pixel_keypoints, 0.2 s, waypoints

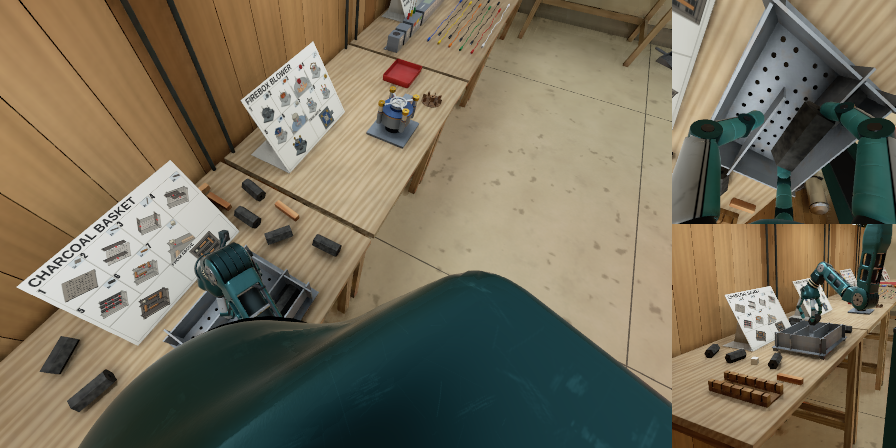R -255 166 726, 0 52 85, 90 37 -22, 82, tips 0 -35 152, 48 28 152, -49 28 153. Base. Camera 850, 0 -52 -86

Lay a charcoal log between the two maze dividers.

R388559520390574517417598517i486492499m514492499 B500500500
